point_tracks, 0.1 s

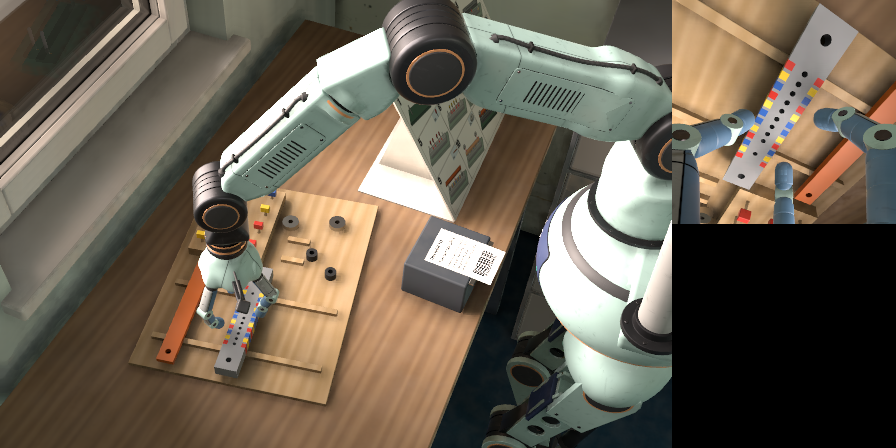R -157 129 1330, 0 66 75, -97 -17 15, 60, tips 0 -38 147, 33 19 147, -33 19 146. Base. Camera 1149, 1 -66 -75
0: (228.2, 256.8, 1.239)
1: (260.0, 309.0, 1.323)
2: (211.9, 299.8, 1.336)
3: (0.000, -0.038, 0.147)
4: (0.033, 0.019, 0.147)
5: (-0.033, 0.019, 0.146)
base: (0.000, 0.000, 0.000)

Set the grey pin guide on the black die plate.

0: (229.1, 259.5, 1.244)
1: (260.7, 311.4, 1.328)
2: (212.8, 302.3, 1.340)
3: (0.000, -0.037, 0.147)
